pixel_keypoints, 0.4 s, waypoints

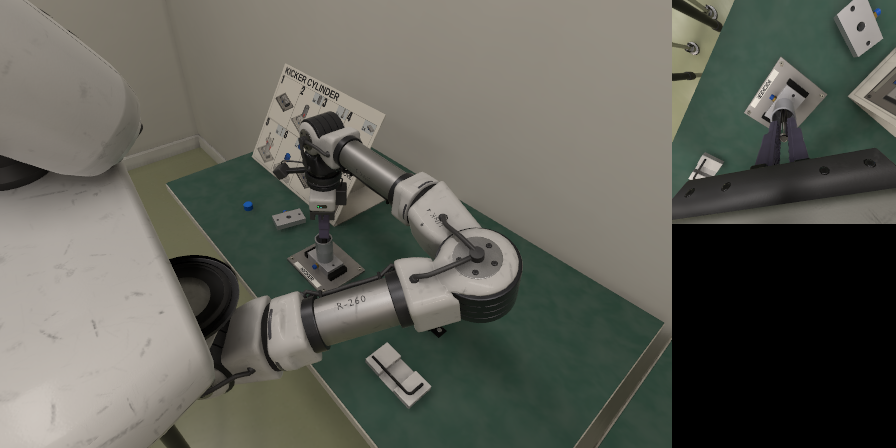R -24 12 827, 0 75 66, 3 -66 75, 11. Base. Camera 669, 1 -75 -66

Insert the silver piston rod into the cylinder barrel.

R487441504487514509488504499 B500501500
